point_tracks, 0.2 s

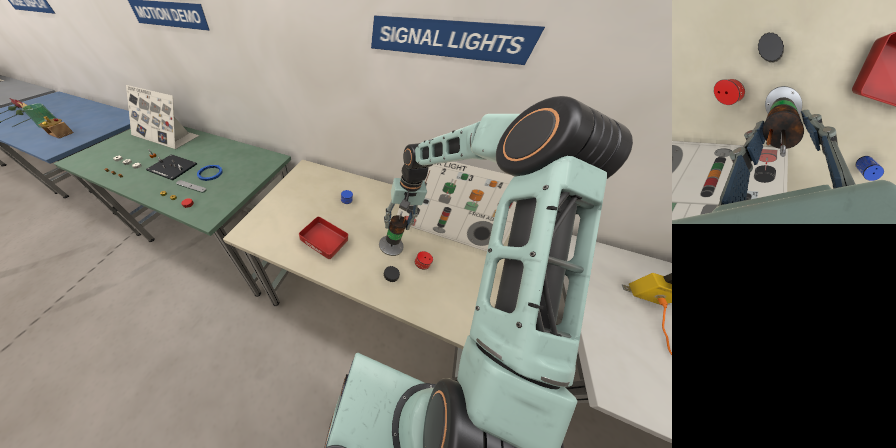R 227 -2 821, 0 65 76, -99 -7 7, 62. Base. Camera 762, 0 -65 -76
0: (404.6, 198.2, 0.730)
1: (408.4, 223.2, 0.818)
2: (385.7, 221.5, 0.824)
base: (0.000, 0.000, 0.000)

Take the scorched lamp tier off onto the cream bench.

0: (404.6, 198.2, 0.730)
1: (403.6, 222.8, 0.819)
2: (390.4, 221.8, 0.823)
